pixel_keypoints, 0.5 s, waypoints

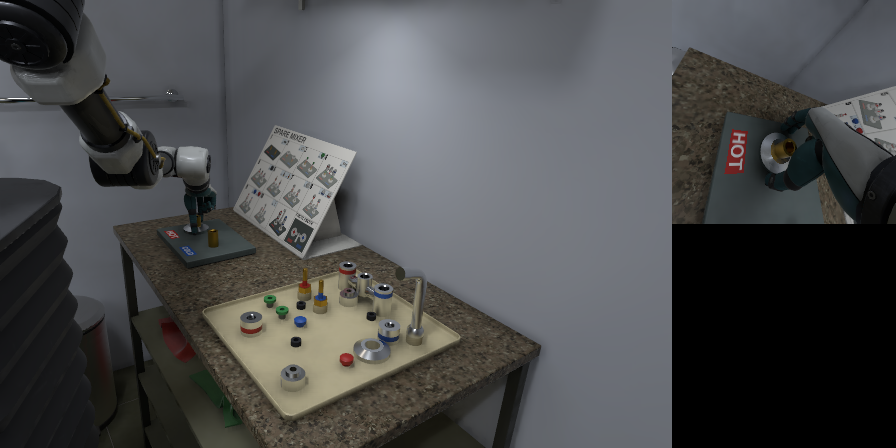R -381 -1 1275, -5 93 36, -18 -36 91, 75, tips 15 3 124, 24 91 126, 6 94 125, -10 39 64, -21 39 58. Base. Camera 512, 5 -93 -36

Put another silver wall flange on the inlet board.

R381364400372443403391430403t500500500i500500500m500497500r500501503l501499501
